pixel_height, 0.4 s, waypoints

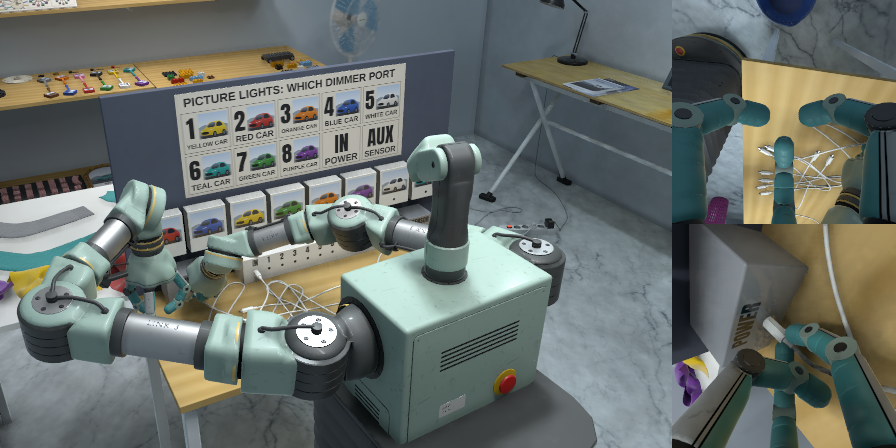R -331 886 1324, -43 75 50, 25 63 -74, 16, tips 0 28 101, 9 5 148, -8 5 147. L -337 757 1047, 0 100 0, -91 0 41, 28, tips 0 22 133, 19 -11 133, -19 -11 132. Base. Camera 924, 0 47 88, 100 0 0

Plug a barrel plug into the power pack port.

R193289039500500500485t500500500i493497496m506497497 L157316167500500500501t500500500i500500500m500501500 B500500500
